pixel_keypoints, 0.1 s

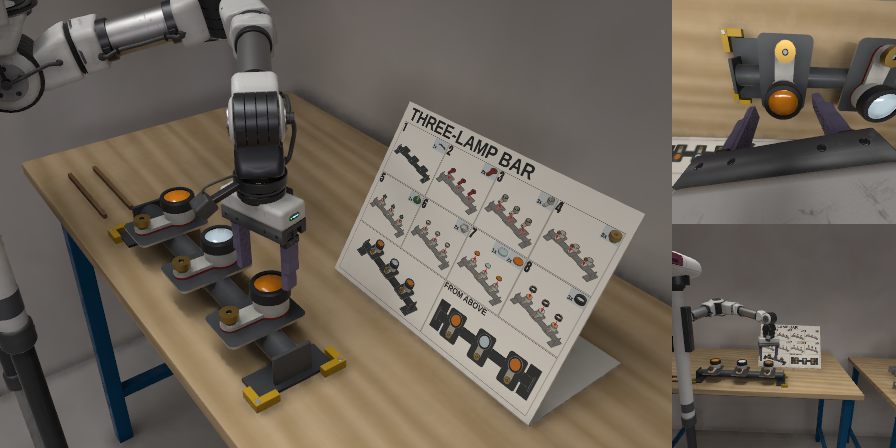R -96 62 984, 0 85 53, -78 -34 53, 74. Base. Camera 711, -1 -84 -54

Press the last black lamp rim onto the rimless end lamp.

R412423471448562468390519478 B500500500
